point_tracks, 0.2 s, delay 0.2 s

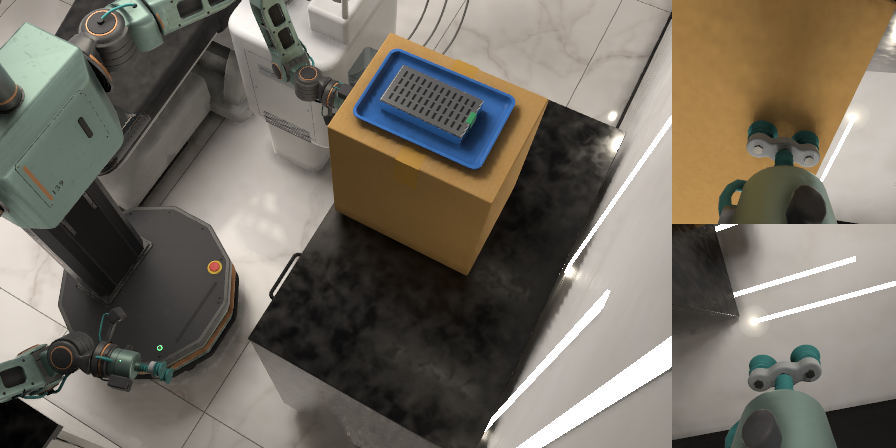R -315 277 1329, 98 18 -13, -5 -41 -91, 40. L 97 -263 1716, 87 44 -24, 50 -80 34, 0. Camera 1587, -4 -42 -91
0: (105.1, 359.0, 1.345)
1: (169.6, 375.5, 1.356)
2: (161.1, 368.2, 1.302)
10: (332.1, 93.7, 1.745)
11: (377.4, 110.4, 1.719)
12: (373.4, 116.6, 1.713)

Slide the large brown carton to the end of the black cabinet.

0: (129.6, 333.3, 1.381)
1: (192.4, 349.0, 1.393)
2: (185.1, 340.8, 1.338)
10: (328.9, 99.8, 1.739)
11: (374.2, 116.7, 1.713)
12: (370.1, 123.0, 1.707)
